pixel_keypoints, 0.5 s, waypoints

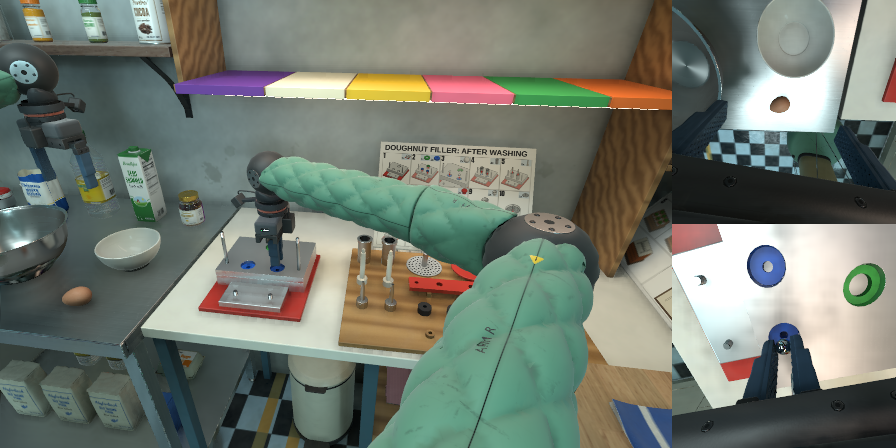R -137 78 815, -1 87 49, 14 -48 87, 15. L -556 -95 736, -1 87 49, 95 17 -28, 110. Base. Camera 551, 1 -87 -49

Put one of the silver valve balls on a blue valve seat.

R436484504439557507442547500 L212344501 B500500500
